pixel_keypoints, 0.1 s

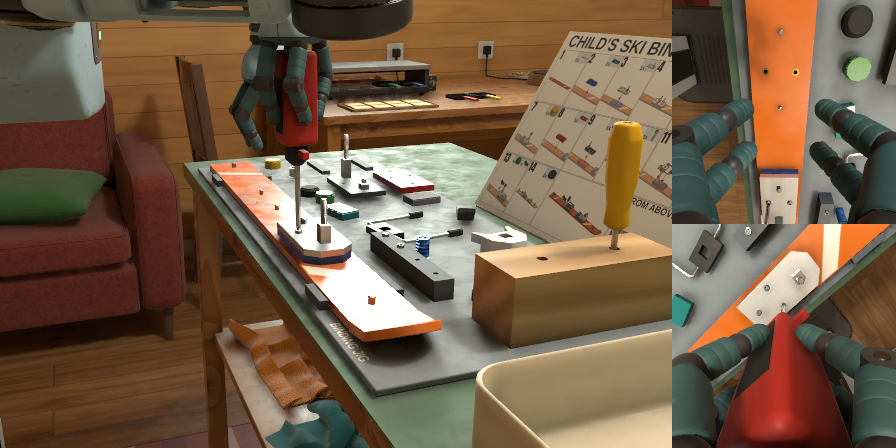R -46 -132 855, 1 95 31, -38 29 -88, 16, tips 19 -17 129, 19 16 129, -19 18 129, -19 -19 130. L -90 -124 1055, 0 95 31, 94 -11 33, 42, tips 19 29 131, 19 -29 131, -19 -29 131, -19 29 131. Base. Camera 1140, 0 -95 -30

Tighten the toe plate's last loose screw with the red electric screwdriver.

R458174500463330493456334508t498521491i504465478m504460473r504541470 L463268502485390505442396498t500501500i500499500m500499500r500501500 B500500500
